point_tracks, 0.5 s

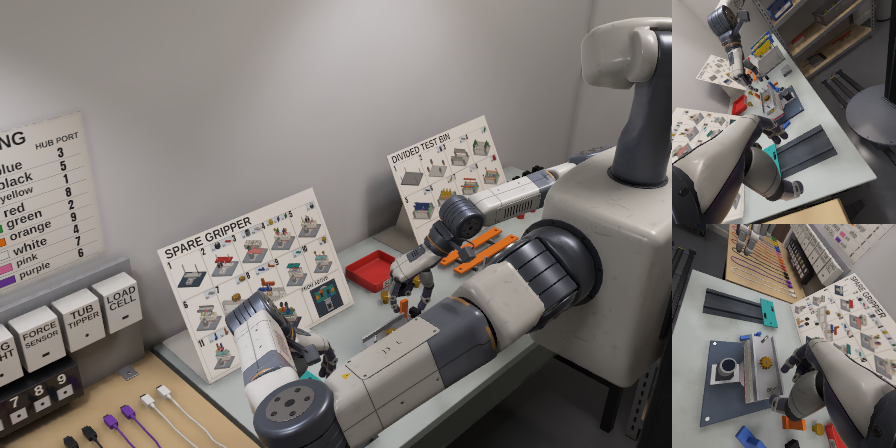R 154 173 1556, 0 88 48, -99 8 -14, 22, tips 15 20 124, 15 73 125, 6 43 73, -10 40 64, -21 39 57. L -45 284 1297, 0 87 50, -65 38 -65, 67, tips 15 -6 125, 24 -88 126, 6 -88 125, -10 -40 66, -21 -39 59. Base. Camera 1059, 0 -87 -50
0: (410.4, 256.4, 1.498)
1: (417.6, 303.9, 1.559)
2: (398.1, 305.9, 1.553)
3: (0.015, 0.020, 0.124)
4: (0.015, 0.073, 0.125)
5: (0.006, 0.043, 0.073)
6: (-0.010, 0.040, 0.064)
7: (-0.021, 0.039, 0.057)
10: (308.0, 329.9, 1.237)
11: (292.2, 397.1, 1.268)
12: (325.8, 371.3, 1.325)
13: (0.015, -0.006, 0.125)
14: (0.024, -0.088, 0.126)
15: (0.006, -0.088, 0.125)
16: (-0.010, -0.040, 0.066)
17: (-0.021, -0.039, 0.059)
base: (0.000, 0.000, 0.000)

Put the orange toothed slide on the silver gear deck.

0: (444.1, 259.6, 1.591)
1: (448.5, 308.2, 1.639)
2: (432.1, 301.4, 1.661)
5: (0.006, 0.043, 0.074)
6: (-0.010, 0.040, 0.066)
7: (-0.021, 0.039, 0.059)
10: (308.3, 329.7, 1.237)
11: (292.4, 397.0, 1.268)
12: (326.0, 371.2, 1.325)
13: (0.015, -0.005, 0.125)
14: (0.024, -0.089, 0.125)
17: (-0.022, -0.039, 0.059)
